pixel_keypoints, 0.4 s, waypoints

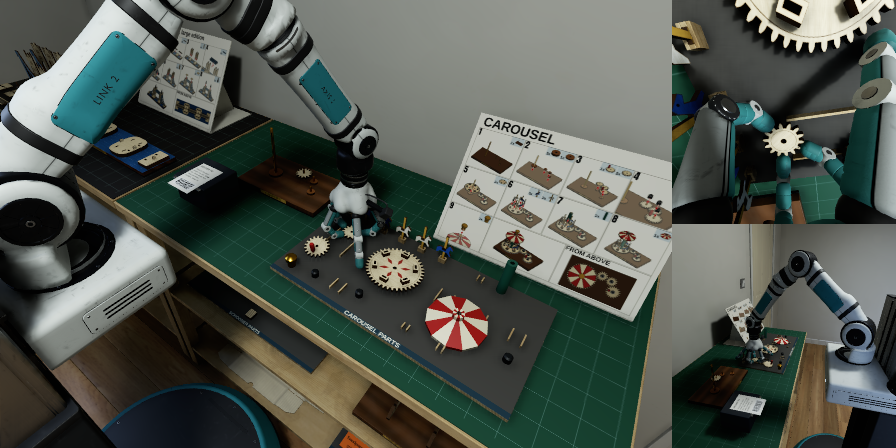R 37 22 953, -1 77 64, -98 -13 14, 41, tips 0 -31 133, 111 -36 131, 17 22 133, -17 22 132, -108 -35 133. Base. Camera 644, 1 -76 -65

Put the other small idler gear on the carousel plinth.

R516441485524506487505502486t500508496i490503508m495494497r505494497l507502506 B500500500
